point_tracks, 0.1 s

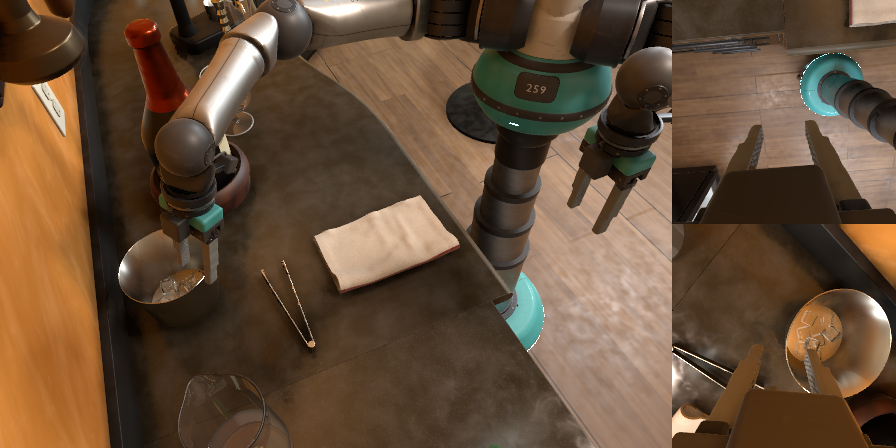R -213 65 773, -13 69 71, -83 -47 30, 44. L 370 -17 740, 8 64 77, -38 -70 61, 44. Camera 773, -8 -64 -77
0: (190.5, 210.0, 0.687)
1: (211.9, 276.0, 0.763)
2: (180.4, 255.4, 0.782)
10: (615.7, 150.5, 0.648)
11: (572.4, 197.0, 0.760)
12: (602.3, 226.8, 0.721)

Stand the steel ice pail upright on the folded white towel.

0: (191.2, 220.0, 0.707)
1: (212.3, 283.4, 0.783)
2: (181.6, 263.2, 0.802)
10: (615.3, 150.6, 0.648)
11: (572.2, 197.1, 0.760)
12: (602.1, 226.9, 0.721)
